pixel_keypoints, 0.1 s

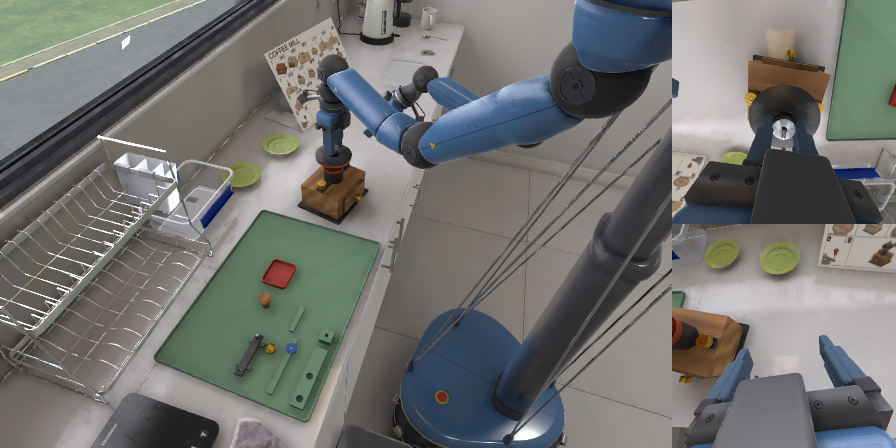R 114 -323 1345, -65 43 63, 20 -70 69, 94. L -8 -219 1179, -1 70 71, -56 59 -58, 30. Base. Camera 1737, 1 -70 -71

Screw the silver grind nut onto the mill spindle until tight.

L496326500490392496502376503
